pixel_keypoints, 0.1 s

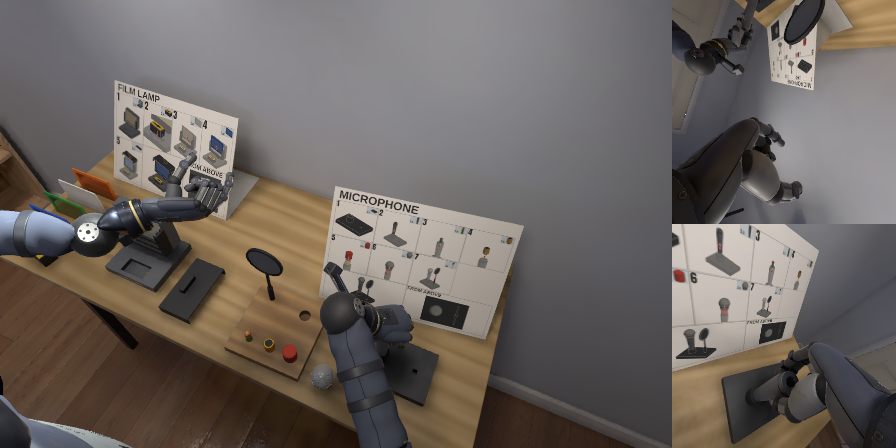R 102 230 882, -1 62 79, 94 -26 21, 27, tips 16 24 124, 24 66 125, 6 66 125, -10 43 56, -22 41 51. L -233 -101 784, 39 -87 30, -89 -44 -12, 39, tips 16 -10 124, 15 -84 125, 6 -43 74, -10 -40 66, -22 -40 59. Camera 1776, 1 -62 -78

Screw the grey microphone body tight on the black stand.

R554623500540666501555659498t500509498i499495499m500496499r500500500l500500500 L341501500360407500387427499t500500500i500500500m500500500r500500500l500500500
